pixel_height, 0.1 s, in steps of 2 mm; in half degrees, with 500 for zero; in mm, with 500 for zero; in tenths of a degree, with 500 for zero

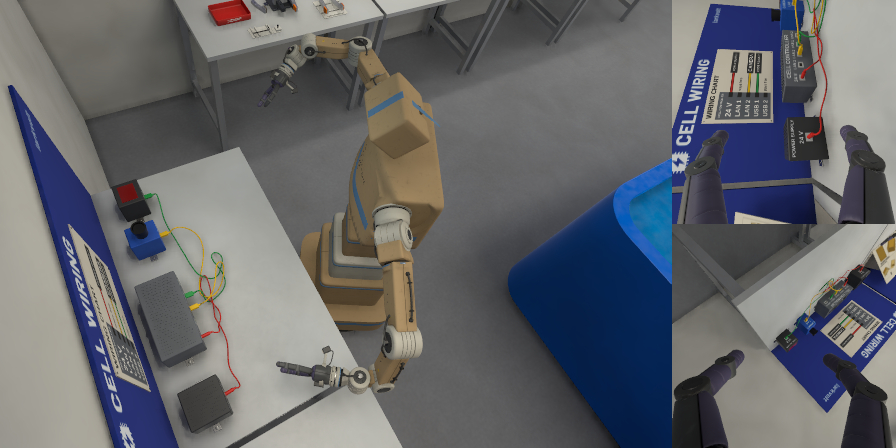R -116 1275 1226, -51 46 -73, 29 -71 -64, 92, tips 0 -55 146, 0 54 147. L 25 1339 217, -98 9 16, 10 99 5, 126, tips 0 74 146, 0 -74 147. Base. Camera 2276, 12 87 47, 99 -14 0

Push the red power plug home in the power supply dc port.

R262103501500500500499t500500500i500499500 L280367469498499499500t500498500i500503501 B500500500
